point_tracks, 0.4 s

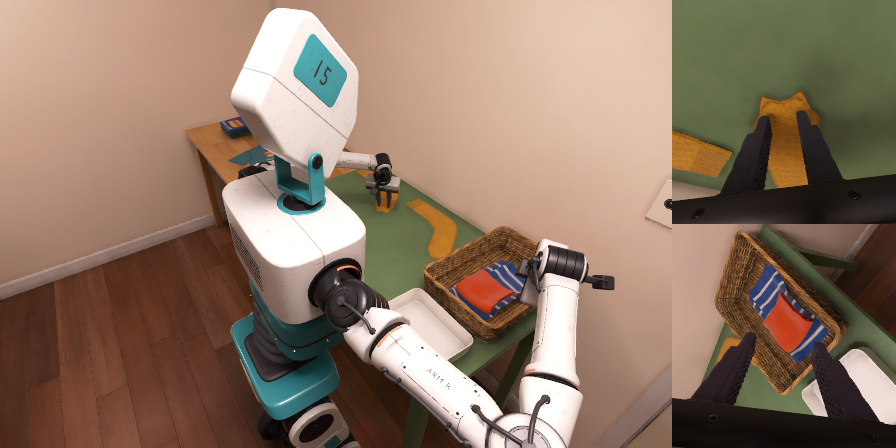R 436 133 855, 27 24 93, -38 92 -13, 64. L 203 -87 1591, 13 52 85, -95 -17 25, 30. Base. Camera 944, -2 -79 -61
0: (539.4, 275.4, 0.743)
1: (532.7, 264.2, 0.860)
2: (521.1, 298.6, 0.850)
10: (382.2, 185.4, 1.489)
11: (377.2, 201.5, 1.597)
12: (388.7, 203.3, 1.584)
base: (0.000, 0.000, 0.000)

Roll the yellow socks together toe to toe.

0: (539.5, 275.3, 0.744)
1: (532.8, 264.2, 0.861)
2: (521.1, 298.5, 0.850)
10: (382.2, 190.0, 1.507)
11: (377.3, 205.6, 1.615)
12: (388.7, 207.5, 1.602)
